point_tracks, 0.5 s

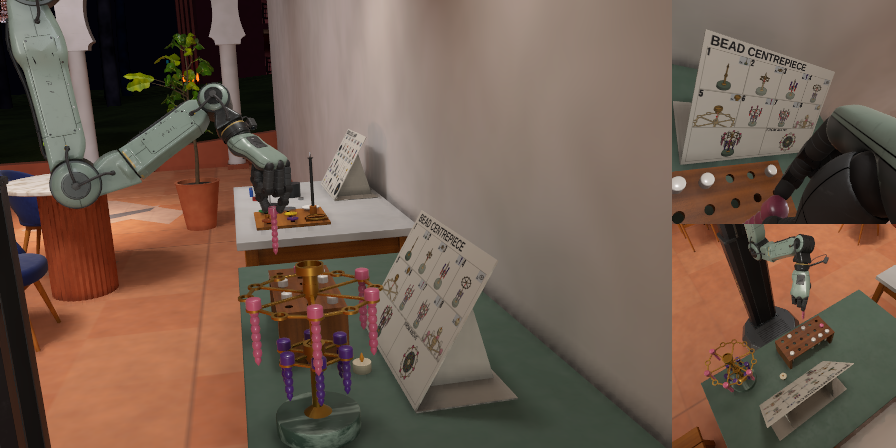R -140 -42 1431, 7 97 22, 82 7 -57, 8, tips 20 37 148, 21 74 149, 8 53 78, -13 51 69. Camera 594, -5 -97 -23
0: (266.9, 150.0, 1.404)
1: (267.1, 203.7, 1.439)
2: (276.8, 204.4, 1.423)
3: (0.020, 0.037, 0.148)
4: (0.021, 0.074, 0.149)
5: (0.008, 0.053, 0.078)
6: (-0.013, 0.051, 0.069)

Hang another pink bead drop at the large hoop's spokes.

0: (260.7, 132.9, 1.306)
1: (262.5, 191.2, 1.338)
2: (269.8, 191.6, 1.326)
3: (0.020, 0.041, 0.147)
4: (0.021, 0.071, 0.148)
